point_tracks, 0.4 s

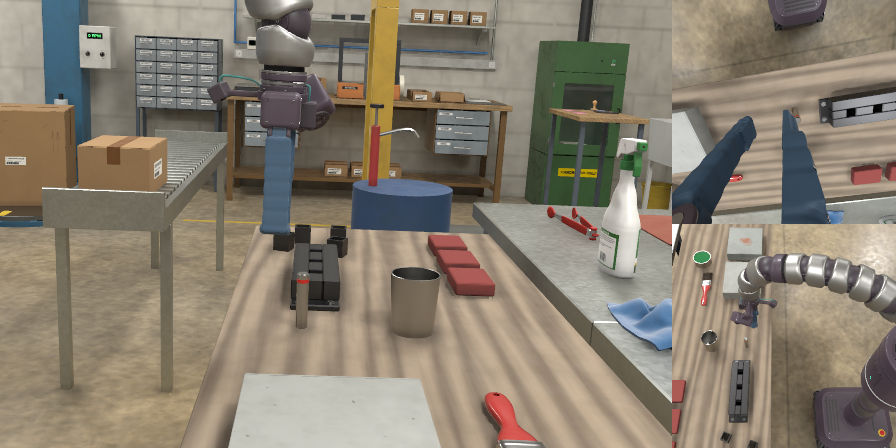R -84 -6 1120, -6 97 22, -2 -22 97, 48. Camera 1314, 4 -97 -22
0: (280.2, 135.1, 1.094)
1: (274.9, 224.2, 1.087)
2: (277.4, 213.8, 1.154)

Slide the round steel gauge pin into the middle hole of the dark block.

0: (301.6, 160.1, 1.139)
1: (298.1, 245.9, 1.133)
2: (299.2, 234.6, 1.200)
